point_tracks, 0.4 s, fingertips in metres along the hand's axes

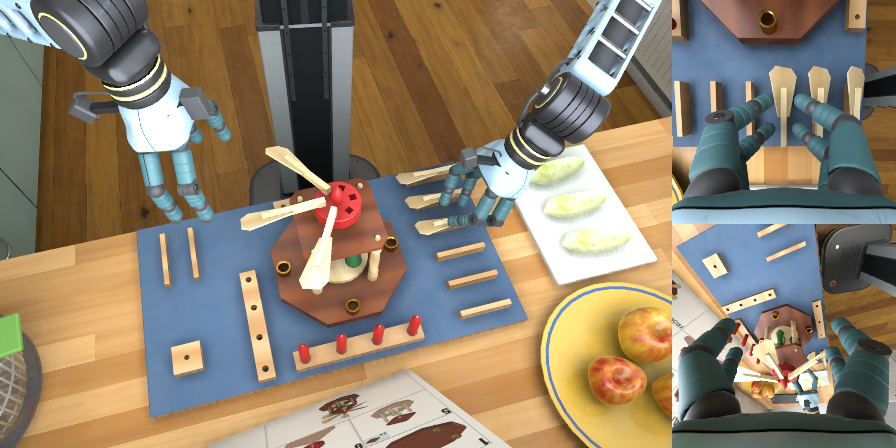R -161 -63 613, 18 51 84, 7 -86 51, 99, tips 19 -58 131, 19 58 131, -19 58 131, -19 -58 131. L 190 -22 795, -44 54 71, -25 -84 49, 20, tips 19 18 131, 19 -18 131, -19 -18 131, -19 18 131. Base. Camera 738, 0 -51 -86
0: (149.6, 97.0, 0.512)
1: (187.8, 212.5, 0.583)
2: (208.0, 131.1, 0.644)
3 thumb: (0.019, -0.058, 0.131)
4 index: (0.019, 0.058, 0.131)
5 middle: (-0.019, 0.058, 0.131)
6 ring: (-0.019, -0.058, 0.131)
10: (512.8, 159.2, 0.710)
11: (454.3, 198.0, 0.805)
12: (463.7, 219.5, 0.785)
13 thumb: (0.019, 0.018, 0.131)
14 index: (0.019, -0.018, 0.131)
15 middle: (-0.019, -0.018, 0.131)
16 ring: (-0.019, 0.018, 0.131)
base: (0.000, 0.000, 0.000)

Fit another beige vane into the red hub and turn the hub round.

0: (149.5, 97.0, 0.512)
1: (187.7, 212.4, 0.583)
2: (207.9, 131.1, 0.644)
4 index: (0.019, 0.057, 0.131)
5 middle: (-0.019, 0.057, 0.131)
10: (511.5, 161.2, 0.713)
11: (453.3, 199.6, 0.808)
12: (462.7, 221.0, 0.789)
14 index: (0.019, -0.017, 0.131)
16 ring: (-0.019, 0.017, 0.131)
